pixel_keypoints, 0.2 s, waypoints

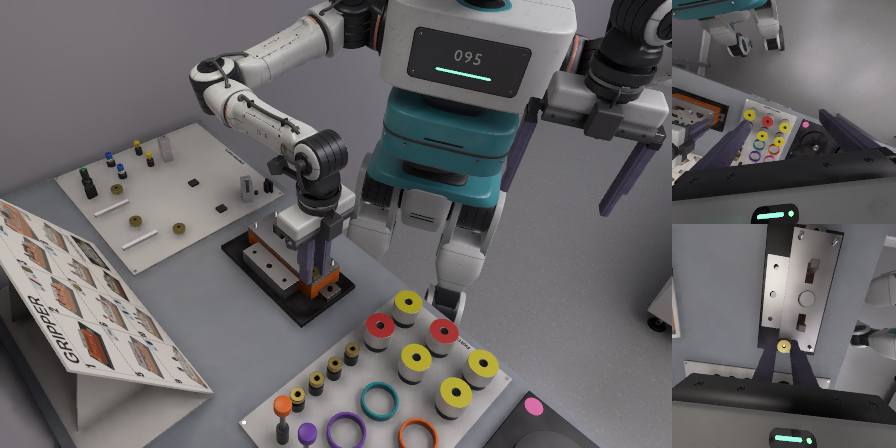R -42 84 881, -8 71 70, 72 -45 53, 23. L 314 -45 701, -8 70 71, 95 26 -15, 128. Base. Camera 1613, 8 -70 -71

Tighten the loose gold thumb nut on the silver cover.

R479498500471571510482567490 L755346500 B499500500
